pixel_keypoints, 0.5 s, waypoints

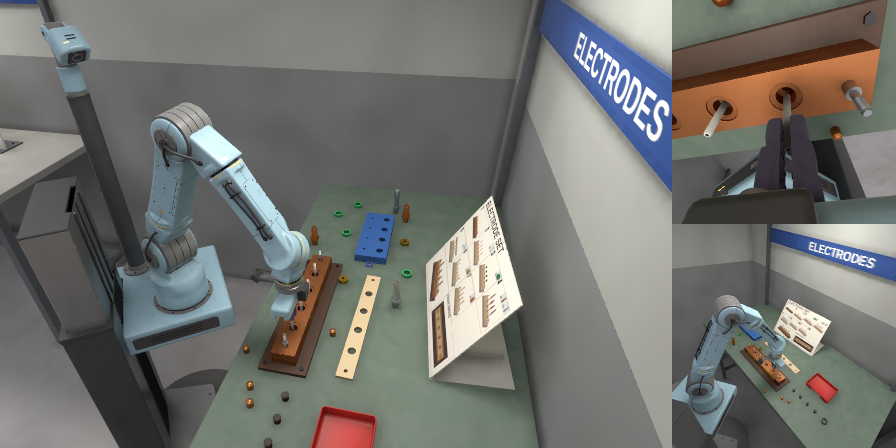R -107 216 1057, 1 82 57, -22 56 -80, 5. Base. Camera 1734, -1 -83 -56

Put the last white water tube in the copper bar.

R452578506457628502455636508 B500500500
